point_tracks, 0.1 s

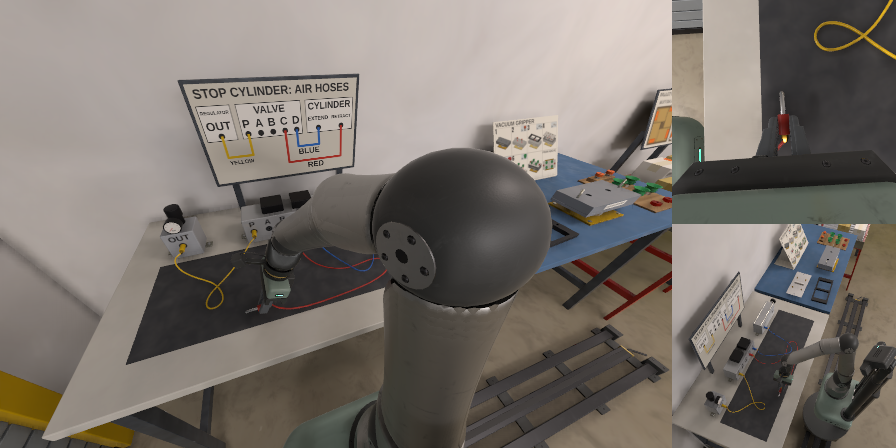R -184 205 569, -39 80 45, -36 -59 73, 14. Base. Head -18 39. Camera 1397, 0 -78 -63
0: (275.7, 270.4, 0.515)
1: (263.6, 309.5, 0.557)
2: (261.9, 298.2, 0.581)
base: (0.000, 0.000, 0.000)
head: (-0.323, 0.680)

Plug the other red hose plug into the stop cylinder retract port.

0: (283.3, 255.6, 0.497)
1: (269.2, 293.3, 0.547)
2: (268.8, 286.6, 0.562)
head: (-0.321, 0.680)
